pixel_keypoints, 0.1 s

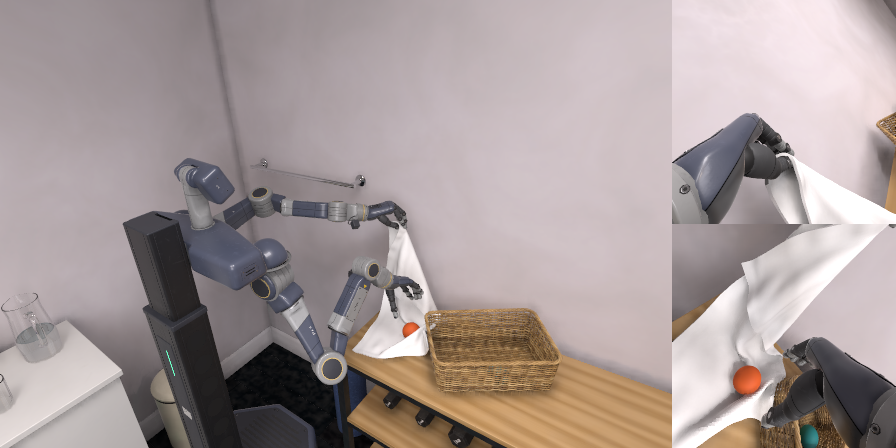R 228 270 1372, 36 90 24, 64 -43 64, 93, tips 15 -7 124, 21 100 126, 4 102 125, -13 102 122, -28 101 104. L 234 6 1449, 73 59 35, -68 69 24, 0, tips 14 -38 125, 21 -50 126, 5 -51 126, -12 -47 122, -28 -49 110. Camera 999, -8 -90 -42

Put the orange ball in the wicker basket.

R555573519558632518576608510t500502500i500502499m500499500r500498500l500500500 L542470500t504466483i498520491m501509494r500500500l500499500
